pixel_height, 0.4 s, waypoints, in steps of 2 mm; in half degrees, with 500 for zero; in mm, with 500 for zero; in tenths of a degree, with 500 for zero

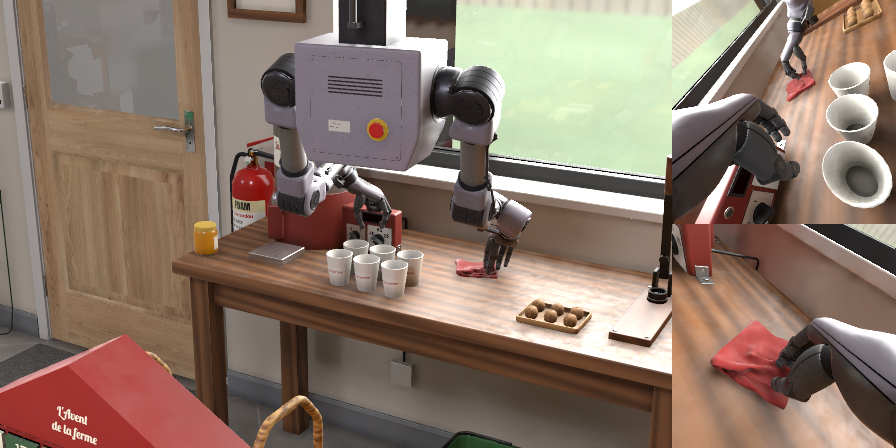R 419 1027 2665, -20 98 7, 9 -5 99, 15, tips 15 31 124, 22 61 125, 5 62 126, -12 62 121, -31 63 109. L 95 926 2749, 5 100 1, -100 5 -8, 40, tips 15 -20 124, 23 -75 125, 5 -74 125, -11 -40 66, -27 -38 59. Base. Camera 1850, 0 32 95, 100 1 0

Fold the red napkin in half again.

R489257426500500500510t500496500i500505500m500504500r500505500l499505500 L371223462500500500501t500500500i500500500m500500500r500500499l500500500 B500500500
